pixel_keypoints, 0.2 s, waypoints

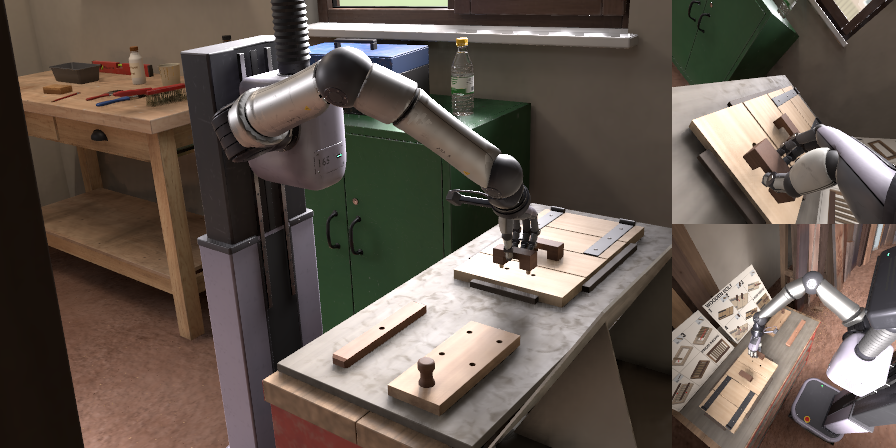R 319 47 1349, 6 91 40, 57 -36 74, 22, tips 14 24 106, 18 59 106, 3 57 106, -11 55 102. Base. Camera 648, -7 -93 -36

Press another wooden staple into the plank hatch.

R684447524678541528684533519t499513496i499497499m500497499r501496499
